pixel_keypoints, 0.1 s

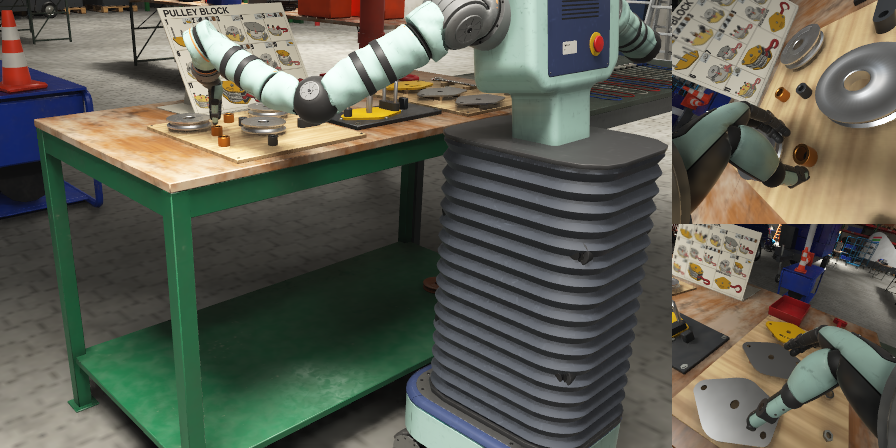R 444 -508 1987, -39 92 -4, -69 -26 67, 81, tips 13 -10 103, 18 89 104, 3 90 105. L -273 -243 1619, -2 94 35, 12 35 -93, 43, tips 13 -11 104, 18 -67 105, 4 -67 105. Base. Camera 1248, 1 -94 -35

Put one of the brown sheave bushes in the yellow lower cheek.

R673169500t500500500i500500500m500500500 L379273504381357502382346506t500501500i500500500m500500500 B500500500
